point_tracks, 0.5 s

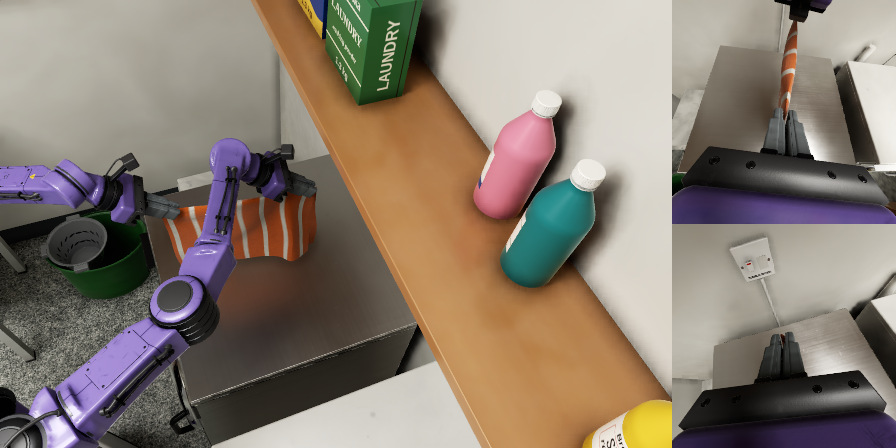R -61 -79 1220, 72 22 66, 26 80 -54, 7. L -348 -29 1158, 71 22 67, 26 80 -54, 7. Camera 1235, 7 -58 -82
0: (264.6, 172.4, 1.141)
1: (306.2, 183.0, 1.228)
2: (308.9, 192.1, 1.213)
10: (115.2, 195.0, 1.078)
11: (171.3, 214.3, 1.150)
12: (170.1, 204.4, 1.165)

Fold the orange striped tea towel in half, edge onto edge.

0: (264.5, 172.2, 1.140)
1: (306.1, 182.7, 1.227)
2: (308.9, 191.9, 1.212)
10: (115.0, 194.9, 1.077)
11: (171.1, 214.2, 1.150)
12: (169.9, 204.3, 1.164)
